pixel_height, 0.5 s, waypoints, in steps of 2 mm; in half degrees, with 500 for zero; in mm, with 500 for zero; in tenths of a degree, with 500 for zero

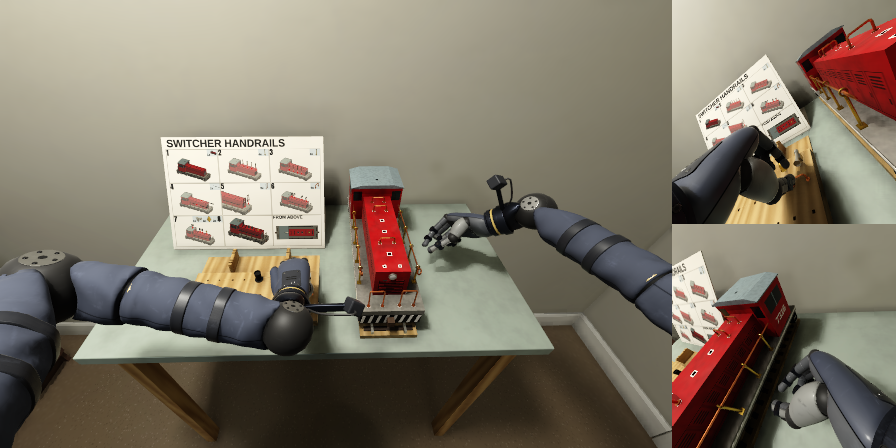R 228 486 485, -74 59 -31, -17 29 94, 4, tips 15 32 125, 16 60 125, 6 43 74, -10 40 66, -21 39 59. L -71 509 383, -1 91 40, 15 40 -90, 1, tips 15 -35 124, 16 -59 125, 7 -43 74, -10 -41 65, -21 -39 59. Base. Camera 1373, 0 65 76, 100 0 0

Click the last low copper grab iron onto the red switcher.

R429244444500500500501t500500499i500500500m500500499r500500500l500500500 L303288421500500501501t500502501i500501500m500500500r500500501l500500500 B500500500
